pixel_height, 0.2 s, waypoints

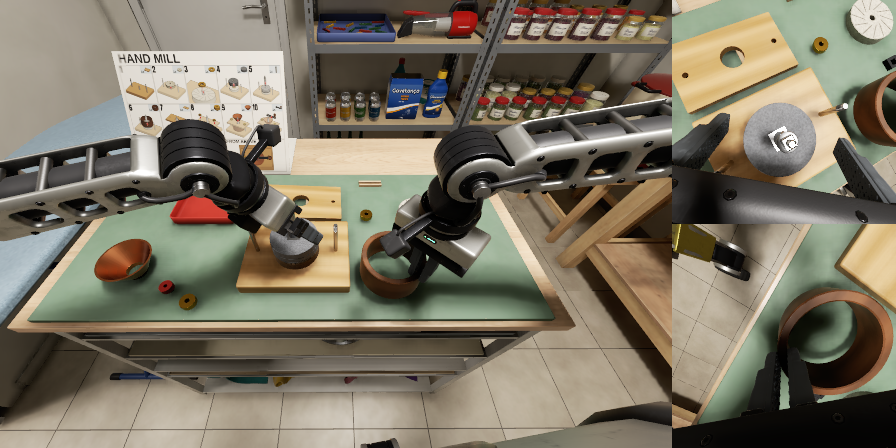R 137 372 222, 0 100 0, -71 0 70, 10. L -80 344 306, 31 88 37, 77 0 -63, 110. Base. Head -8 49. Camera 474, 0 76 65, 100 0 0

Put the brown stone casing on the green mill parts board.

R416277077500500500490 L290222123500500500500 B500500500 E500500
